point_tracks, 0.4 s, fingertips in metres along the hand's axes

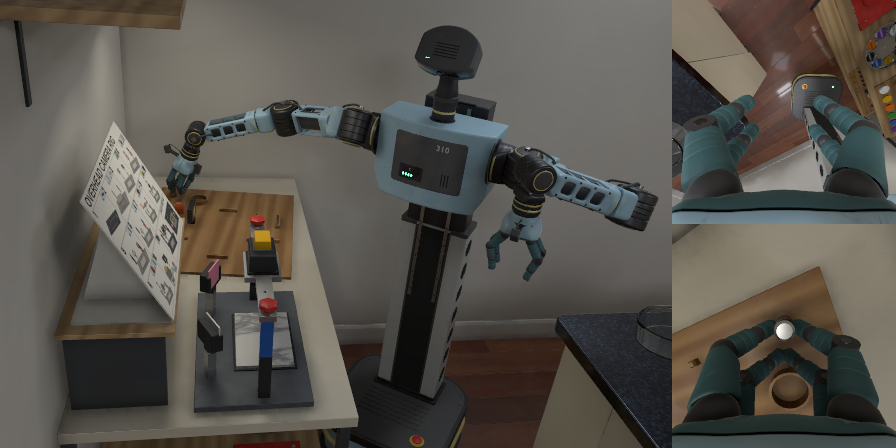R -533 -122 2153, -40 75 52, 35 -41 85, 12, tips 18 -14 130, 19 14 131, -19 5 130, -19 -5 130. L 389 92 1415, -9 88 46, -89 -28 37, 60, tips 19 38 131, 19 -38 131, -19 -37 131, -19 38 131. Base. Camera 978, 9 -88 -46
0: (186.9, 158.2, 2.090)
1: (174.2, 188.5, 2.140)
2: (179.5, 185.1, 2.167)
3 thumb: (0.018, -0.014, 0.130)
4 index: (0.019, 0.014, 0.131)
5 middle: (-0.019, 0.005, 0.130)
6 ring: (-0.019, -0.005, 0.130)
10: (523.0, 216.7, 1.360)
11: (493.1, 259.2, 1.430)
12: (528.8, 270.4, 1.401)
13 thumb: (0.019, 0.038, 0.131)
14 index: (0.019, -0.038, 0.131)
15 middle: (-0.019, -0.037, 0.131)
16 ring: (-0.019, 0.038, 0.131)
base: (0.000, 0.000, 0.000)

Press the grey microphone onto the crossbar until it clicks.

0: (186.8, 155.7, 2.086)
1: (175.0, 185.4, 2.141)
2: (178.4, 183.3, 2.158)
3 thumb: (0.018, 0.001, 0.123)
4 index: (0.019, -0.010, 0.119)
5 middle: (-0.019, -0.017, 0.117)
6 ring: (-0.019, 0.017, 0.117)
10: (523.1, 216.7, 1.360)
11: (493.1, 259.2, 1.430)
12: (528.8, 270.4, 1.401)
13 thumb: (0.019, 0.039, 0.131)
14 index: (0.019, -0.037, 0.131)
15 middle: (-0.019, -0.038, 0.131)
